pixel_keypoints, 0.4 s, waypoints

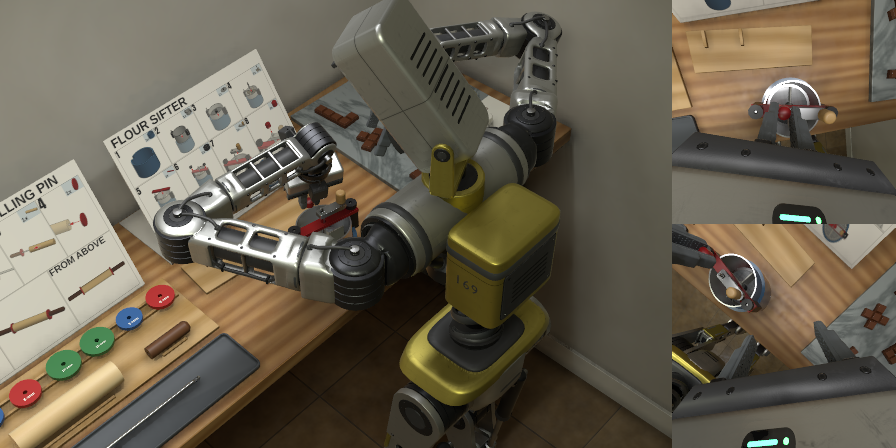R 82 -178 1904, -28 71 64, -14 -69 71, 80. L -53 -47 1855, -7 45 89, 92 -31 23, 17. Base. Camera 1475, -6 -70 -71

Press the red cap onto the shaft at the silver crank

R558296500544391500535345500 L487418503489461502479466504 B500500500
